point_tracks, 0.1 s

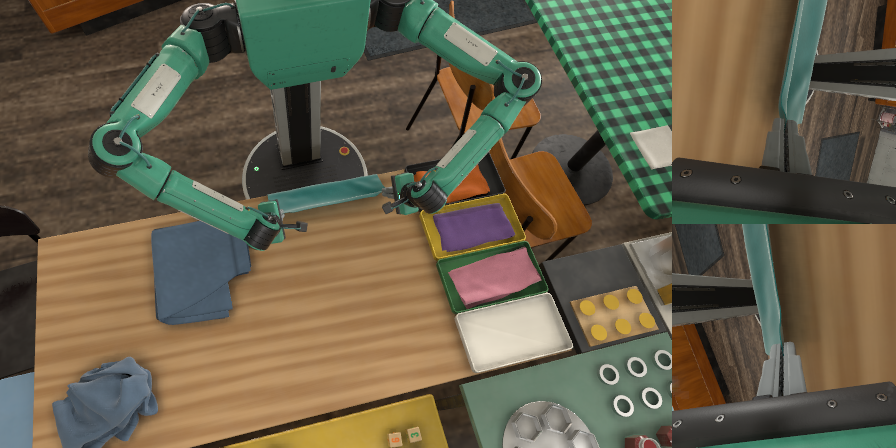R -164 -28 1329, 10 -23 97, 18 96 21, 2. L 152 -96 1372, -43 -11 90, -18 -96 -21, 2. Base. Camera 1293, 3 -41 -91
0: (268.8, 222.8, 1.213)
1: (278.0, 209.7, 1.327)
2: (279.5, 217.0, 1.331)
10: (408.5, 193.2, 1.264)
11: (385.1, 187.5, 1.369)
12: (386.2, 194.6, 1.374)
base: (0.000, 0.000, 0.000)

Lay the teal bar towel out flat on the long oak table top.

0: (269.9, 230.2, 1.213)
1: (278.9, 215.8, 1.326)
2: (280.5, 223.4, 1.331)
10: (409.9, 199.9, 1.263)
11: (386.4, 193.2, 1.368)
12: (387.6, 200.7, 1.373)
